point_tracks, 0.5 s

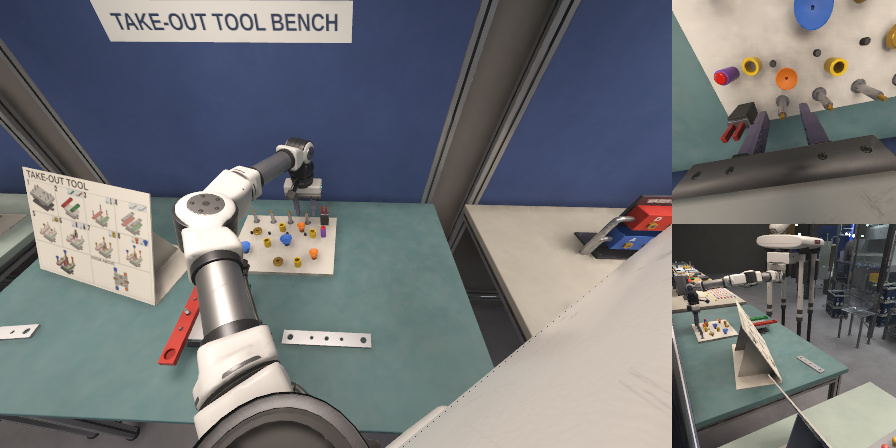R -101 -41 850, 0 71 70, -100 -2 2, 43. Base. Camera 628, 0 -72 -70
0: (301.8, 181.3, 0.766)
1: (314.4, 211.0, 0.849)
2: (295.8, 210.6, 0.851)
base: (0.000, 0.000, 0.000)

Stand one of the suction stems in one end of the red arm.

0: (303.1, 187.3, 0.779)
1: (315.4, 216.0, 0.863)
2: (297.1, 215.6, 0.864)
